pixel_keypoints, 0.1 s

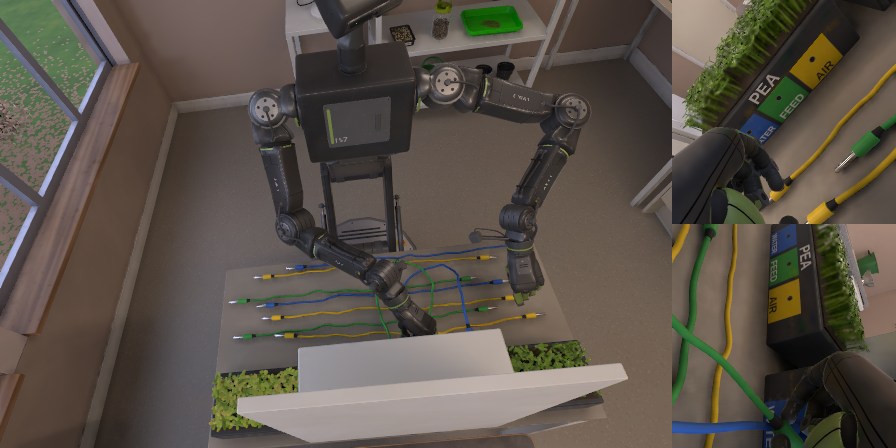R 210 312 963, -2 87 49, 90 22 -37, 2, tips 18 33 107, 19 57 107, 6 43 72, -10 40 64, -21 39 58. L 479 179 1001, 28 53 80, -2 -83 56, 12, tips 18 -28 106, 18 -66 108, 6 -44 74, -10 -41 66, -22 -39 60. Base. Camera 1035, -10 -55 -83

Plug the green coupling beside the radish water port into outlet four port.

R585625498577676497583678500t503525483i505478485m500500497r500500497l501501497 L681569500674591498678604502t500500500i500501500m500500500l500500500 B500500500
